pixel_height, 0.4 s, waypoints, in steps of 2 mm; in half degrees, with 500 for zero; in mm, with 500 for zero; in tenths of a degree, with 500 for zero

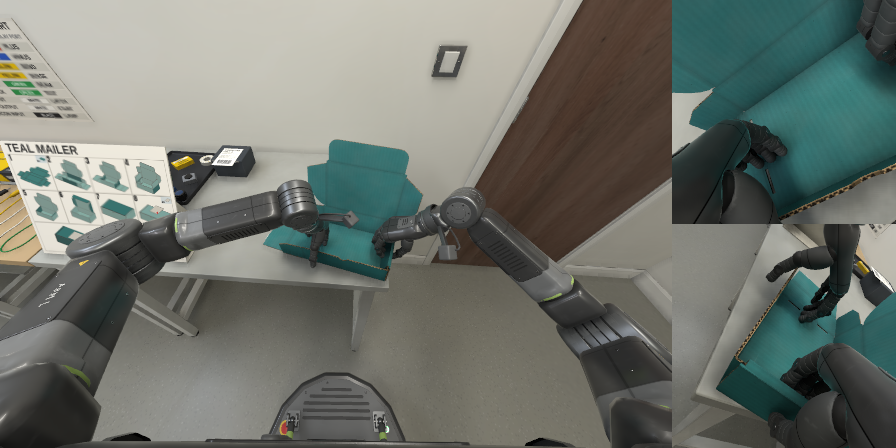R 143 500 340, -1 100 1, -95 -1 31, 13, tips 16 38 122, 21 65 124, 4 66 123, -12 69 121, -27 67 109. L -48 503 352, -6 96 -26, -21 -27 -94, 78, tips 15 0 124, 21 -93 126, 4 -94 125, -13 -94 122, -28 -95 107. Base. Camera 1383, 0 74 67, 100 0 0

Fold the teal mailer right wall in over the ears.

R387255437499500500489t500500500i500500500r500501500l500501500 L317252437498499501501t500500500i499499500m500502501r500500500l500500500 B500500500
